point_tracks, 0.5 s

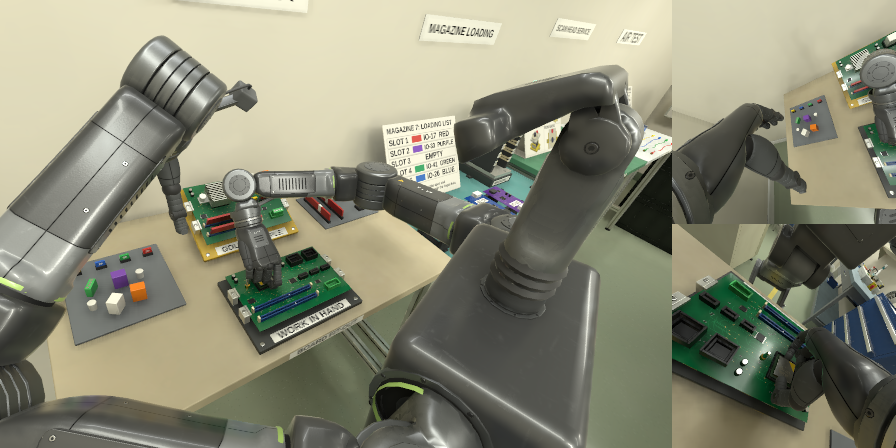R -163 128 807, -16 79 59, 59 56 -59, 17, tips 16 24 106, 17 69 108, 6 45 63, -10 43 56, -22 42 51. L -256 -24 497, -16 79 59, 80 45 -39, 96, tips 15 12 123, 21 -106 124, 4 -106 125, -13 -107 122, -28 -104 102. Camera 638, 16 -79 -59
0: (266.2, 238.9, 0.736)
1: (260.0, 273.7, 0.818)
2: (267.8, 284.4, 0.796)
3: (0.016, 0.024, 0.106)
4: (0.017, 0.069, 0.108)
5: (0.006, 0.045, 0.063)
6: (-0.010, 0.043, 0.056)
7: (-0.022, 0.042, 0.051)
10: (139.5, 124.6, 0.426)
11: (179.7, 224.6, 0.474)
12: (130.3, 189.0, 0.520)
13: (0.015, 0.012, 0.123)
14: (0.021, -0.106, 0.124)
15: (0.004, -0.106, 0.125)
16: (-0.013, -0.107, 0.122)
17: (-0.028, -0.104, 0.102)

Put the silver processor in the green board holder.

0: (266.3, 239.1, 0.736)
1: (259.7, 273.3, 0.819)
2: (268.2, 285.1, 0.795)
3: (0.016, 0.021, 0.107)
4: (0.017, 0.072, 0.108)
10: (139.5, 124.5, 0.426)
11: (179.6, 224.6, 0.474)
12: (130.2, 189.0, 0.520)
